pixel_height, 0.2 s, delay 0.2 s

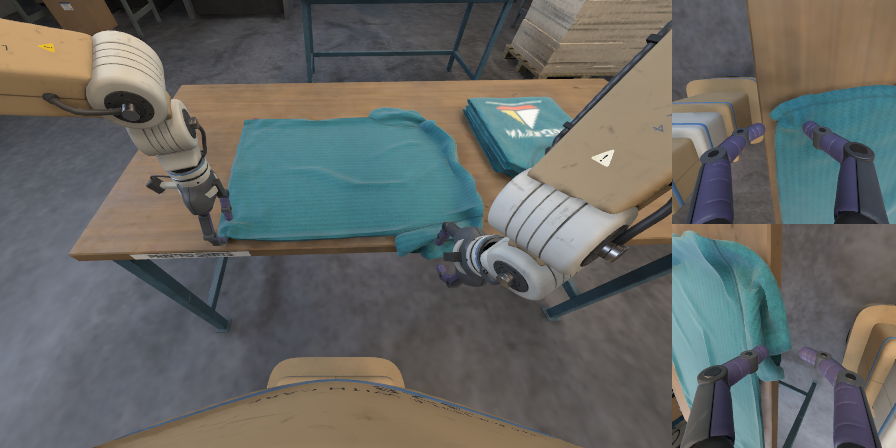R 212 446 246, -1 87 50, 2 50 -87, 35, tips 0 -26 146, 0 26 147. L -238 439 309, 0 100 0, -3 0 100, 44, tips 0 30 146, 0 -30 147. Base. Head 0 54. Camera 479, 0 81 59, 100 0 0

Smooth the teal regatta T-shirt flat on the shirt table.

R438255012500500500500t500499500i500501500 L229228029500500500501t500500500i500500500 B500500500 E500500
